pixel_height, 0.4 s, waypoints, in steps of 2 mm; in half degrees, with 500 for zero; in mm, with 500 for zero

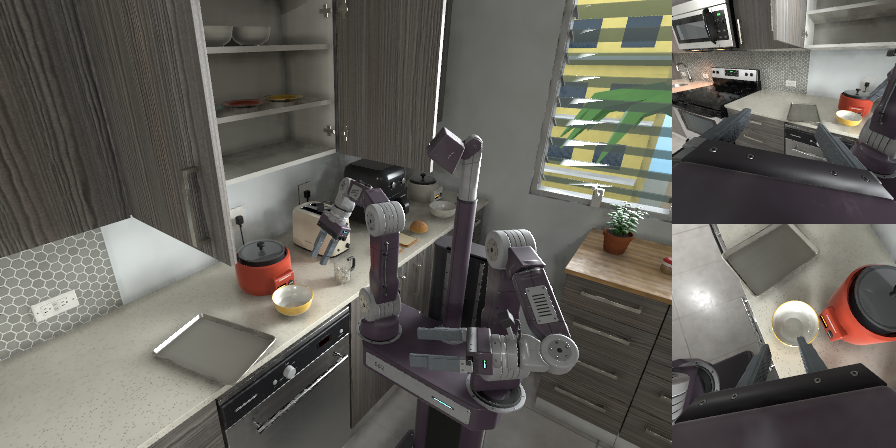R -73 670 1198, -43 89 -16, -59 -15 79, 46. L 166 594 665, -94 16 29, 32 22 92, 110. Camera 1802, -1 41 91, 100 2 0

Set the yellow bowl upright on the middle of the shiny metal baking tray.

R317267543531452496500 L419345604
